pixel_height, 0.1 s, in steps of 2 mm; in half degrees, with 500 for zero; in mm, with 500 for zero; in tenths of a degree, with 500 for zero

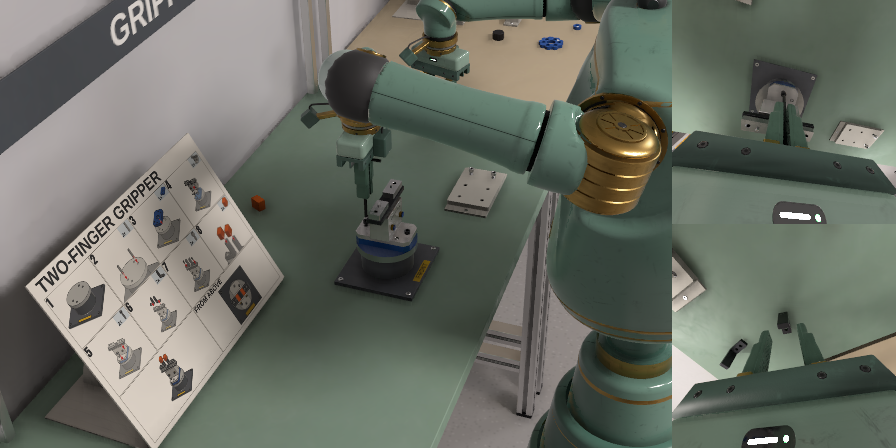R 157 991 1804, 1 100 0, -78 0 63, 36. L -4 916 1385, 0 100 1, 38 0 92, 4. Base. Camera 1923, -3 58 81, 100 6 0

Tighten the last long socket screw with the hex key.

R439101466 L364191500499499500496 B500500500
